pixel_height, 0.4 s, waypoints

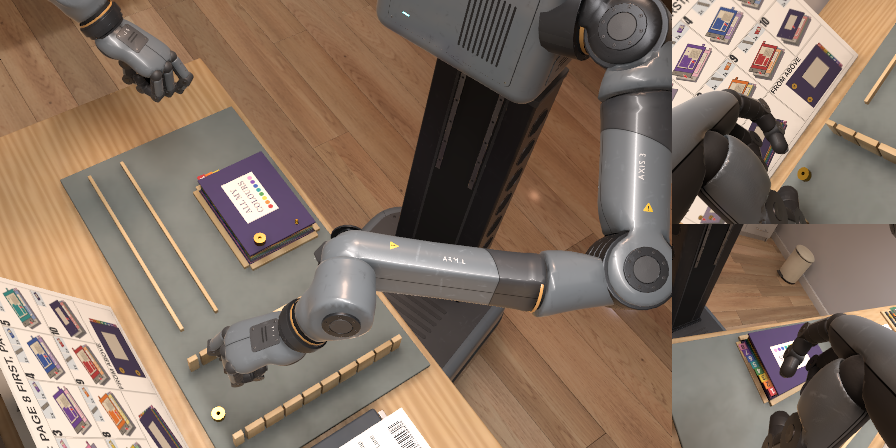R -231 916 862, 0 100 0, 93 0 -36, 18, tips 17 22 108, 26 70 109, 6 44 75, -13 40 66. L -48 956 415, 0 100 3, 99 -1 15, 17, tips 17 -23 107, 26 -70 109, 6 -43 75, -13 -40 67. Camera 1091, 5 83 56, 100 -6 0

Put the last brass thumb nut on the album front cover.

R156090175500500500499t500500500i500500500m500500500r500500500 L214407054496504502501t500501500i500500500m500500500r500500500
